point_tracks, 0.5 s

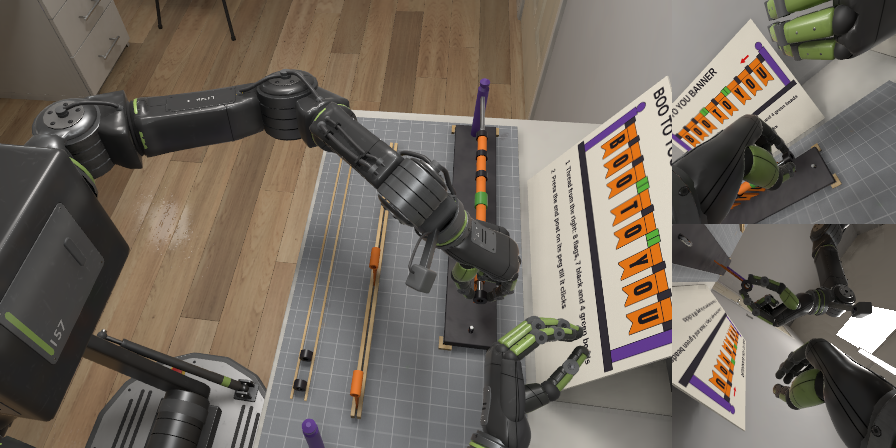R 264 137 627, 90 -43 9, -43 -84 32, 6, tips 15 36 124, 21 58 125, 4 58 125, -13 58 122, -28 60 109. L 204 98 789, 7 58 81, -98 -9 16, 5, tips 15 -33 124, 16 -61 125, 7 -45 63, -10 -42 56, -21 -41 51. Base. Camera 844, -7 -58 -81
0: (476.7, 394.0, 0.616)
1: (577.1, 355.9, 0.622)
2: (563.8, 334.5, 0.631)
3: (0.015, 0.036, 0.124)
4: (0.021, 0.058, 0.125)
5: (0.004, 0.058, 0.125)
6: (-0.013, 0.058, 0.122)
7: (-0.028, 0.060, 0.109)
10: (492.9, 245.7, 0.692)
11: (470.7, 291.7, 0.790)
12: (489.0, 293.6, 0.787)
13: (0.015, -0.033, 0.124)
14: (0.016, -0.061, 0.125)
15: (0.007, -0.045, 0.063)
16: (-0.010, -0.042, 0.056)
17: (-0.021, -0.041, 0.051)
base: (0.000, 0.000, 0.000)

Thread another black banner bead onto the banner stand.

0: (476.6, 394.0, 0.616)
1: (577.1, 356.0, 0.622)
2: (563.7, 334.4, 0.631)
4: (0.021, 0.057, 0.126)
7: (-0.027, 0.060, 0.109)
10: (492.8, 240.2, 0.697)
11: (472.6, 286.8, 0.795)
12: (487.1, 288.3, 0.792)
13: (0.016, -0.042, 0.121)
14: (0.017, -0.051, 0.122)
